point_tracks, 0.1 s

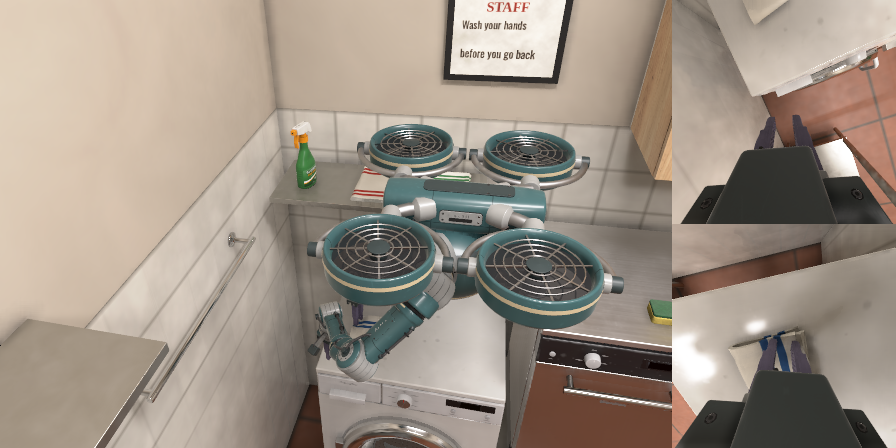R 78 337 1895, 5 82 57, 52 -51 69, 20. L -6 403 1609, 4 71 71, 85 35 -40, 24. Camera 2225, -5 -82 -56
0: (356.2, 292.8, 1.827)
1: (354.3, 321.8, 1.882)
2: (359.8, 314.6, 1.909)
10: (331.2, 335.1, 1.524)
11: (339.2, 360.7, 1.600)
12: (326.7, 354.0, 1.617)

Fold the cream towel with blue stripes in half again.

0: (356.4, 293.0, 1.828)
1: (355.5, 320.9, 1.886)
2: (359.6, 315.5, 1.907)
10: (331.2, 335.0, 1.524)
11: (339.3, 360.6, 1.600)
12: (326.8, 354.0, 1.617)
